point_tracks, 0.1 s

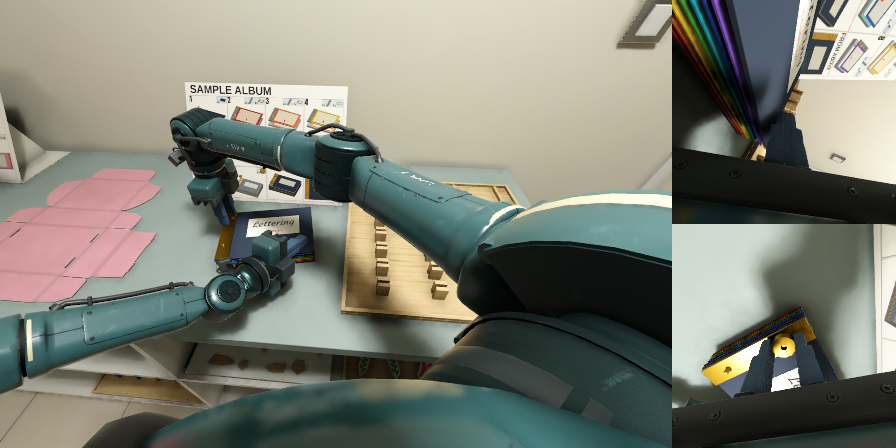R -254 -21 633, 0 72 70, 16 -69 71, 24. L -77 37 588, 49 -38 78, 9 -87 -48, 0. Base. Head -36 44. Camera 486, 0 -72 -69
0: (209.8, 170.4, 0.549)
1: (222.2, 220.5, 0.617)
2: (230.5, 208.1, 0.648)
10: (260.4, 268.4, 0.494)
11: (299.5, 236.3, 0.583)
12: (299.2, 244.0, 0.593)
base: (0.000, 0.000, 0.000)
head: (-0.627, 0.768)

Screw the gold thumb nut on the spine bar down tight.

0: (209.3, 169.8, 0.548)
1: (222.7, 218.7, 0.620)
2: (229.2, 209.1, 0.644)
10: (260.2, 269.0, 0.495)
11: (299.3, 237.0, 0.584)
12: (299.1, 244.8, 0.594)
